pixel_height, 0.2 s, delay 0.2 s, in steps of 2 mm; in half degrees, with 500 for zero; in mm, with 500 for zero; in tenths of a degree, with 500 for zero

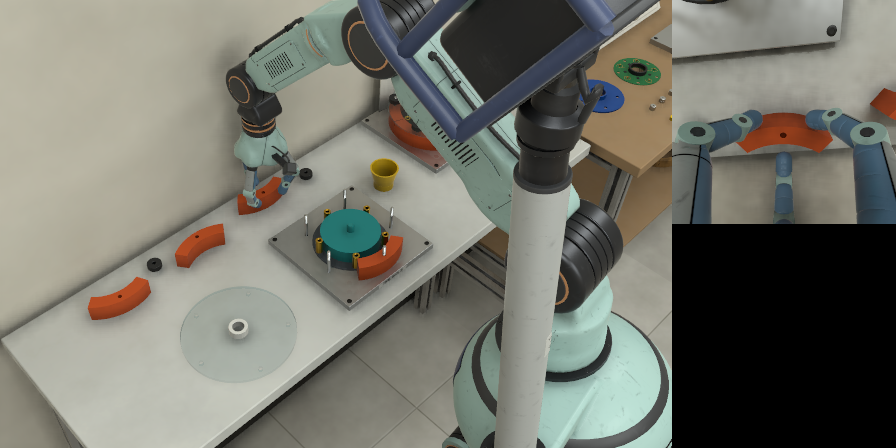R -128 1046 1098, 0 100 0, -99 0 -14, 49, tips 0 -32 147, 28 16 146, -28 16 146. Base. Camera 1932, 0 72 69, 100 -1 0

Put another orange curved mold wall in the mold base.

R264193438500500500499t500500499i500500500m500500500 B500500500
